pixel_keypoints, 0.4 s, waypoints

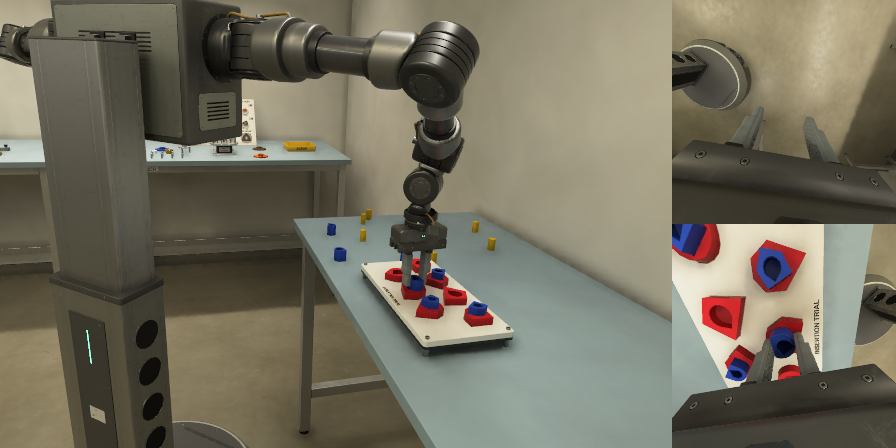R 169 118 1067, -4 95 31, -94 7 -35, 28. L -714 -187 1609, -5 95 31, -12 -31 94, 56. Base. Camera 1357, 4 -95 -31

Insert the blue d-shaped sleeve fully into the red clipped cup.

R582506502585583501568587503 L277357499284409500277416500 B500500500
